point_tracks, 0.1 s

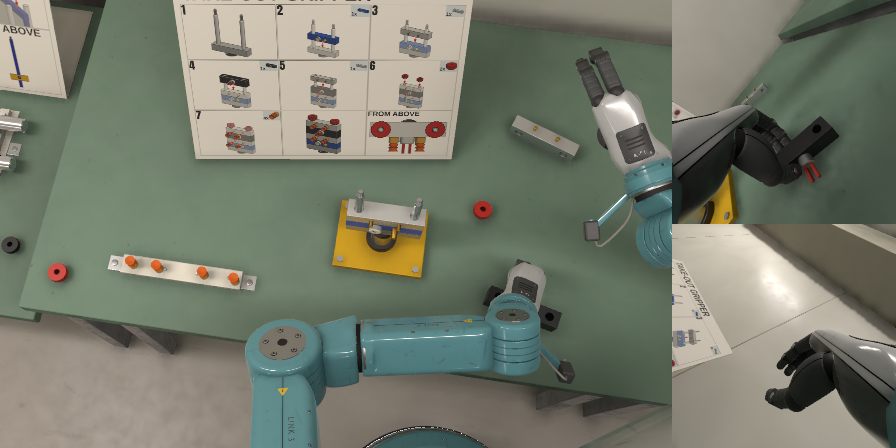R 323 -182 946, -9 -70 71, -41 -62 -66, 34, tips 15 23 124, 21 71 126, 4 71 125. L 269 119 1138, -1 31 95, -38 88 -29, 30, tips 15 -24 124, 21 -69 125, 4 -70 125. Base. Camera 1960, 1 -32 -95
0: (625.2, 137.7, 0.861)
1: (594.5, 94.8, 0.964)
2: (586.6, 62.8, 0.928)
3: (0.015, 0.023, 0.124)
4: (0.021, 0.071, 0.126)
5: (0.004, 0.071, 0.125)
10: (533.0, 282.3, 1.024)
11: (507.2, 316.3, 1.130)
12: (517.5, 286.2, 1.145)
13: (0.015, -0.024, 0.124)
14: (0.021, -0.069, 0.125)
15: (0.004, -0.070, 0.125)
base: (0.000, 0.000, 0.000)

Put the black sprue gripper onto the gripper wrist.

0: (625.2, 137.8, 0.861)
1: (594.5, 94.9, 0.964)
2: (586.6, 62.7, 0.928)
3: (0.015, 0.022, 0.124)
5: (0.004, 0.072, 0.125)
10: (532.9, 282.4, 1.025)
11: (508.0, 313.9, 1.133)
12: (516.7, 288.6, 1.145)
13: (0.015, -0.028, 0.124)
14: (0.021, -0.064, 0.125)
15: (0.004, -0.065, 0.125)
